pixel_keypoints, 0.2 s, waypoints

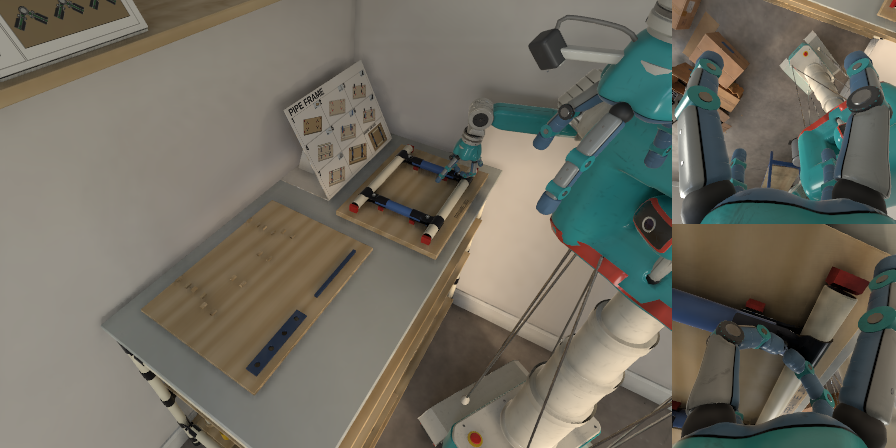R 391 -159 1264, -6 69 72, 51 64 -58, 4, tips 0 -10 110, 90 0 113, 0 8 109, -91 0 113. L 248 -42 366, 0 72 70, -45 -62 64, 126, tips 0 73 123, 73 0 123, 0 -73 123, -73 0 123. Base. Camera 1616, 0 -72 -70

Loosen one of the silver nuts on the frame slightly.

R633377499617419503625429497t500493501i506500495m500508502r496500497 L844231500704373500845506500 B500500500
